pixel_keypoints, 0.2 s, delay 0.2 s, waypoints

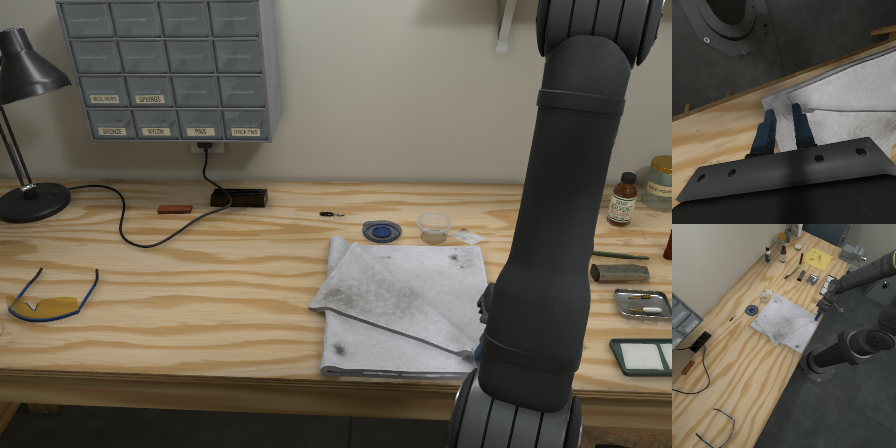R 245 209 1020, -31 79 53, -95 -30 -11, 24. Camera 760, -3 -84 -54

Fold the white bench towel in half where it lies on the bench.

R692574491671664491646656488
